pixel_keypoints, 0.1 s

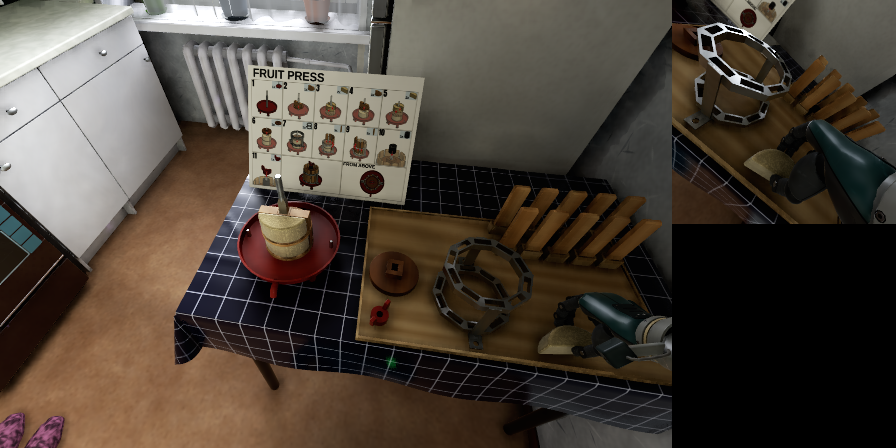R 404 191 544, 1 65 76, 0 -76 65, 32, tips 16 24 124, 24 71 125, 6 71 125, -10 40 60, -21 41 54. Base. Camera 597, 0 -65 -76

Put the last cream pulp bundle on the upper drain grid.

R798592429752665449740631434t501519495i499491498m500489497r500501497l500500498 B500500500
